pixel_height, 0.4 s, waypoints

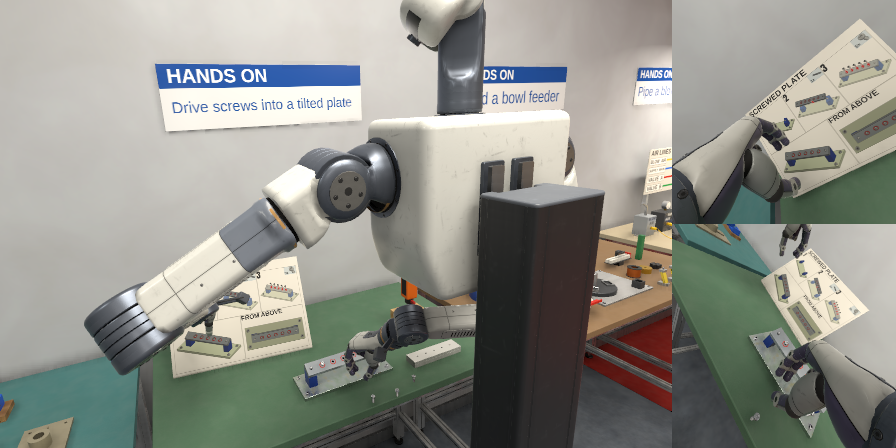R 29 620 853, -11 98 16, -80 -18 57, 21, tips 15 29 124, 24 65 125, 7 65 125, -10 40 66, -22 39 59. L -375 506 945, -16 91 39, 32 42 -85, 50, tips 15 -14 124, 23 -79 126, 6 -79 125, -10 -40 66, -21 -39 59. Base. Camera 701, -1 26 97, 100 5 0

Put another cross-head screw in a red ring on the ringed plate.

R372384053486491490501t500500500r500500500l500500500 L207321195500500500501t500500500i500500500r500500499l500500500 B500500500
